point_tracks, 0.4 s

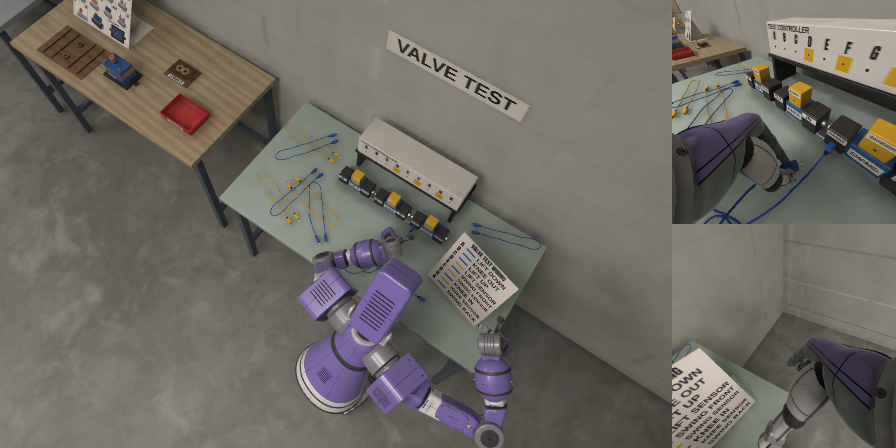R 564 394 1826, -10 -14 99, 84 53 16, 71, tips 16 -12 123, 15 105 124, 6 44 75, -10 40 66. L 271 68 2253, 43 28 86, 51 71 -49, 2, tips 17 -34 124, 16 -57 125, 7 -45 62, -10 -43 56. Base. Camera 2198, 2 -41 -91
0: (507.8, 346.3, 1.708)
1: (483.1, 327.3, 1.819)
2: (503.3, 339.9, 1.833)
3: (0.016, -0.012, 0.123)
4: (0.015, 0.105, 0.124)
5: (0.006, 0.044, 0.075)
6: (-0.010, 0.040, 0.066)
10: (387.1, 231.2, 2.150)
11: (398.1, 240.3, 2.247)
12: (395.2, 236.6, 2.258)
13: (0.017, -0.034, 0.124)
14: (0.016, -0.057, 0.125)
15: (0.007, -0.045, 0.062)
16: (-0.010, -0.043, 0.056)
base: (0.000, 0.000, 0.000)

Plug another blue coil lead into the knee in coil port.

0: (507.9, 346.3, 1.708)
1: (483.2, 327.3, 1.819)
2: (503.3, 339.9, 1.833)
4: (0.015, 0.106, 0.124)
5: (0.006, 0.044, 0.074)
6: (-0.010, 0.041, 0.066)
10: (385.4, 225.2, 2.207)
11: (393.8, 229.2, 2.315)
12: (390.1, 227.1, 2.322)
13: (0.019, -0.058, 0.114)
14: (0.021, -0.032, 0.114)
16: (-0.010, -0.044, 0.056)
